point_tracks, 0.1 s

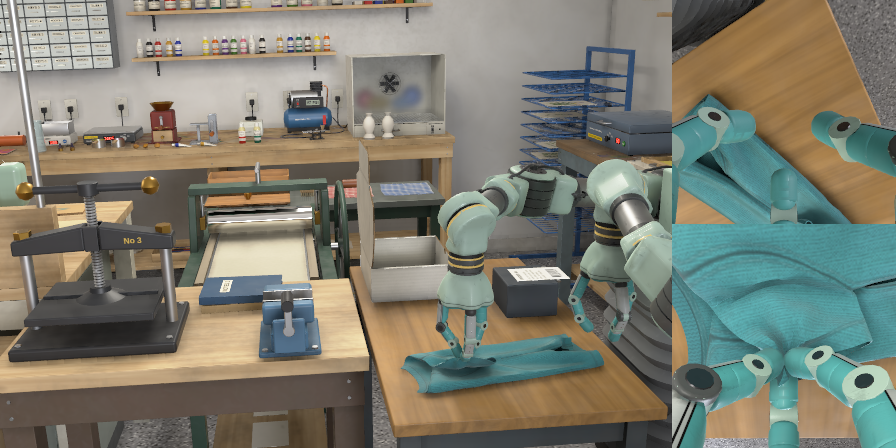R 224 221 1278, 3 96 27, 90 9 -43, 1, tips 0 -9 147, 8 4 148, -7 4 148. L 453 171 1224, 3 96 27, 7 27 -96, 40, tips 0 28 146, 24 -14 146, -24 -14 147. Base. Camera 622, -3 -96 -27
0: (464.5, 285.1, 1.245)
1: (457.3, 348.5, 1.282)
2: (469.1, 350.6, 1.273)
3: (0.000, -0.009, 0.147)
4: (0.008, 0.004, 0.148)
5: (-0.007, 0.004, 0.148)
10: (610.9, 257.1, 1.192)
11: (613.5, 332.6, 1.195)
12: (598.3, 318.2, 1.253)
13: (0.000, 0.028, 0.146)
14: (0.024, -0.014, 0.146)
15: (-0.024, -0.014, 0.147)
base: (0.000, 0.000, 0.000)

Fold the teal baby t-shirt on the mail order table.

0: (462.4, 274.6, 1.253)
1: (444.1, 336.1, 1.299)
2: (478.7, 341.9, 1.272)
3: (0.000, 0.022, 0.126)
4: (-0.028, -0.017, 0.114)
5: (0.030, -0.017, 0.113)
10: (610.9, 257.1, 1.192)
11: (613.6, 332.6, 1.195)
12: (598.3, 318.3, 1.253)
